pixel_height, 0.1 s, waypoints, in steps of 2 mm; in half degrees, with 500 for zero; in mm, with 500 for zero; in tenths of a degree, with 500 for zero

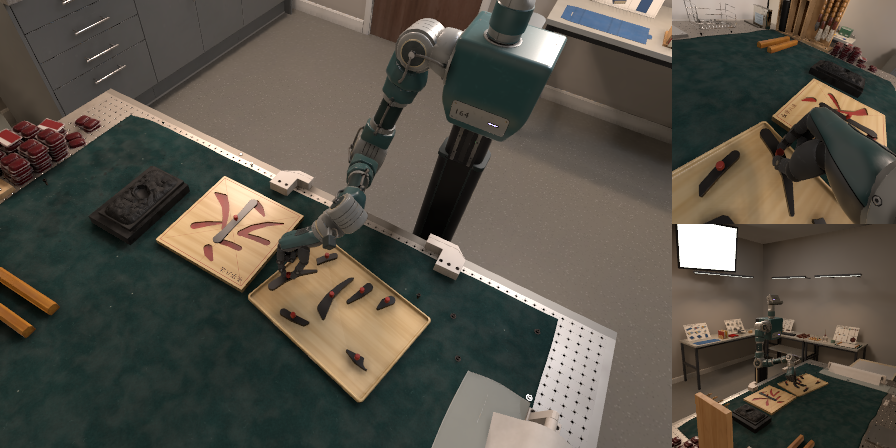R -56 938 580, -16 92 -37, -97 -7 24, 2, tips 15 34 124, 16 57 126, 6 45 64, -10 42 58, -22 41 52. Base. Camera 1811, 5 78 62, 100 -7 0

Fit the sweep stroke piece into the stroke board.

R283262439501500500499t501508498i501492497m500500500r501499501l501499501 B500500500
